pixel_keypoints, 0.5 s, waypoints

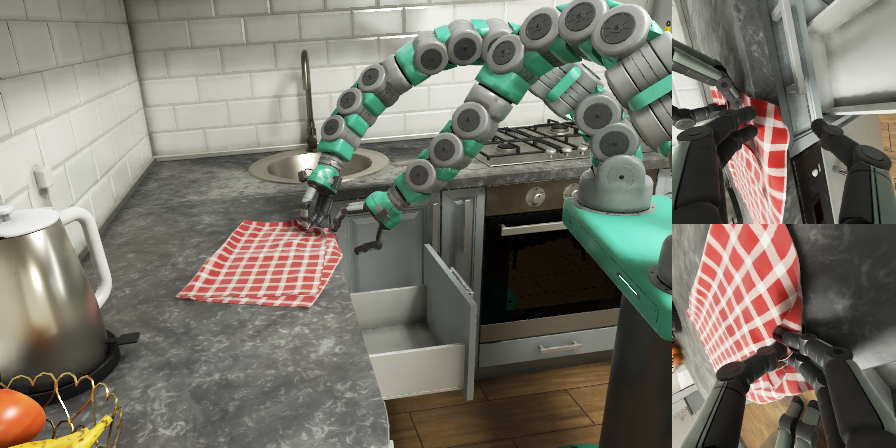R -69 1 1273, -34 93 -14, 48 30 83, 0, tips 0 -6 146, 12 7 146, -12 3 148. L 31 31 1258, -70 57 43, 66 74 11, 60, tips 0 39 145, 12 -38 147, -12 -38 147. Camera 1324, -6 -93 -36

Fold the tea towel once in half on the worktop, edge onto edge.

R487435502468500502472503502t500509496i500494498m500490496 L549476500522535500502502501t500499500i500500500m500500500
